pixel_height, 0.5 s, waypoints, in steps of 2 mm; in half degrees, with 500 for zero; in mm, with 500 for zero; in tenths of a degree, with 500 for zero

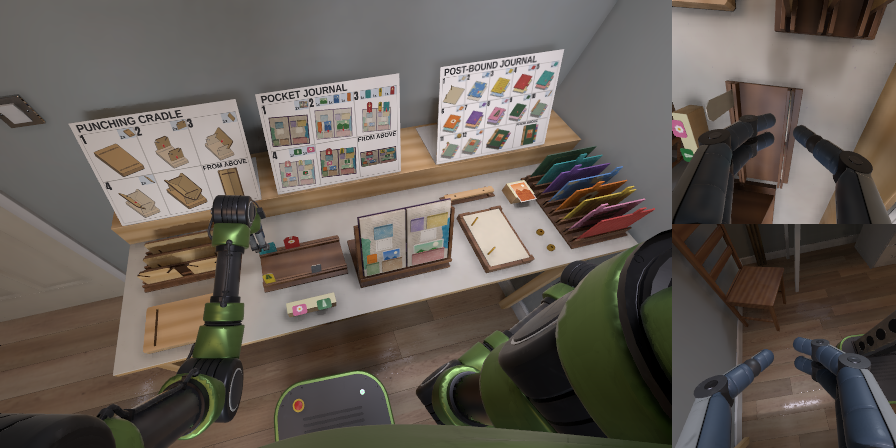R 588 705 65, 13 71 -69, -99 4 -15, 21, tips 0 -20 145, 12 18 147, -12 18 146. L -217 777 427, 11 99 -7, -23 9 97, 19, tips 0 19 145, 12 -18 146, -12 -18 146. Base. Camera 1704, 0 85 53, 100 0 0

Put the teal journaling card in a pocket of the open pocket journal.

R616375499t500500500i500500500m500500500 L263242451500500500495t500498501i500502501m500501500 B500500500
